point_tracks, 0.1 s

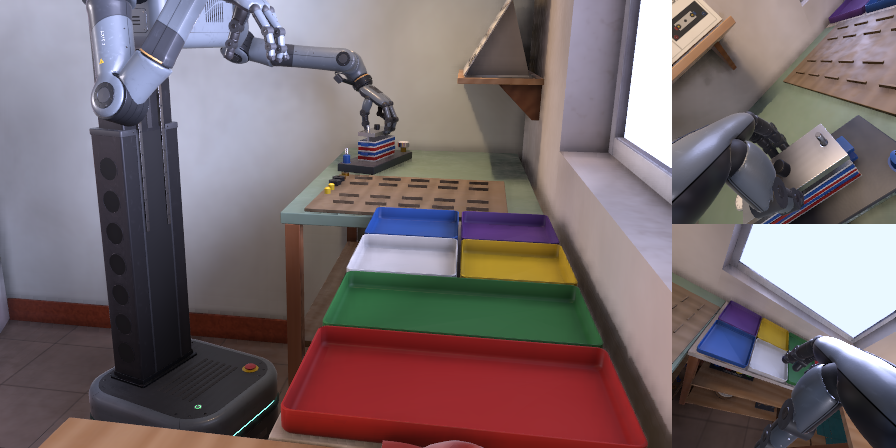R -153 -320 1237, 0 96 28, 88 13 -46, 96, tips 17 -13 122, 29 106 123, 6 107 125, -18 107 121. L 127 -293 2034, -1 96 27, -88 -14 46, 50, tips 16 -13 124, 27 -79 125, 6 -80 124, -13 -42 57. Base. Camera 1198, 0 -96 -28
0: (251.2, -15.8, 1.203)
1: (228.4, 51.7, 1.263)
2: (279.4, 52.6, 1.210)
3: (0.017, -0.013, 0.122)
4: (0.029, 0.106, 0.123)
5: (0.006, 0.107, 0.125)
6: (-0.018, 0.107, 0.121)
10: (377.2, 88.4, 2.002)
11: (366.0, 127.3, 2.050)
12: (386.6, 128.9, 2.018)
13: (0.016, -0.013, 0.124)
14: (0.027, -0.079, 0.125)
15: (0.006, -0.080, 0.124)
16: (-0.013, -0.042, 0.057)
base: (0.000, 0.000, 0.000)

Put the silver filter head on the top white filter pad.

0: (250.9, -15.8, 1.203)
1: (228.2, 51.7, 1.263)
2: (279.2, 52.6, 1.210)
10: (377.1, 91.8, 2.004)
11: (368.1, 130.7, 2.049)
12: (384.4, 132.0, 2.024)
13: (0.017, -0.022, 0.123)
14: (0.027, -0.075, 0.124)
15: (0.006, -0.076, 0.123)
16: (-0.013, -0.043, 0.057)
